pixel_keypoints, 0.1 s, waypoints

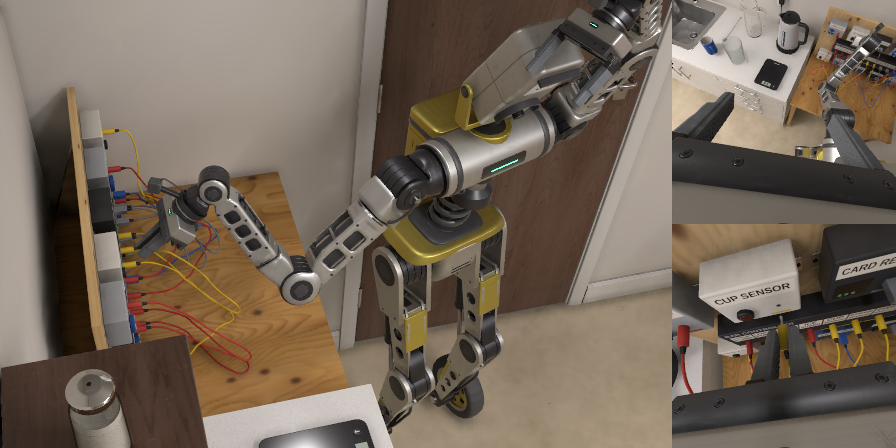R -387 50 1839, -72 60 34, -26 -70 66, 12. L 370 -238 1533, -64 75 15, -49 -55 68, 110. Base. Camera 1646, 5 -70 -71

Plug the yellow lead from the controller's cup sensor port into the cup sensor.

R348482500310541502308530498 L767205501693263500743314500 B500500500
